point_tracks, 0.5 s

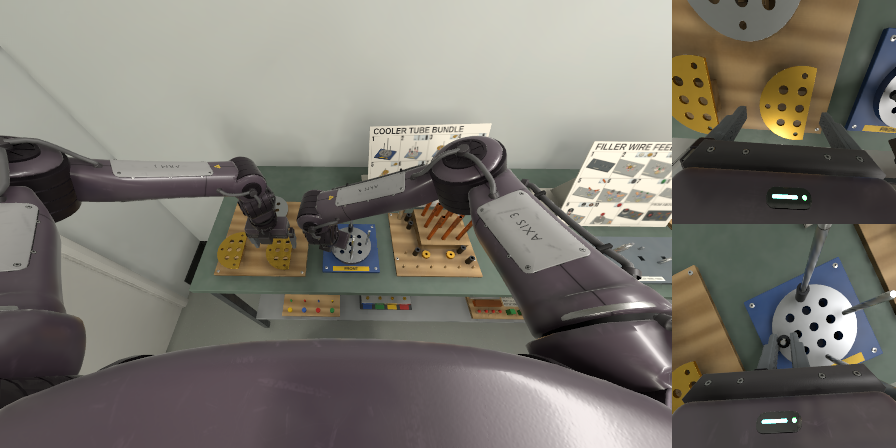R -3 51 746, 15 16 97, 93 30 -20, 17. L -191 63 711, 0 56 83, 100 1 -1, 106. Base. Head 0 56. Camera 1562, 0 -55 -83
0: (327.3, 234.2, 0.629)
1: (328.9, 236.6, 0.750)
2: (339.2, 240.1, 0.743)
10: (264.8, 221.7, 0.611)
11: (294.6, 243.1, 0.710)
12: (255.0, 242.7, 0.712)
base: (0.000, 0.000, 0.000)
head: (-0.002, 0.978)

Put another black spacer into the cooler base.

0: (327.7, 235.3, 0.634)
1: (327.3, 236.8, 0.756)
2: (341.5, 241.6, 0.746)
10: (264.9, 221.7, 0.611)
11: (294.7, 243.1, 0.710)
12: (255.1, 242.7, 0.711)
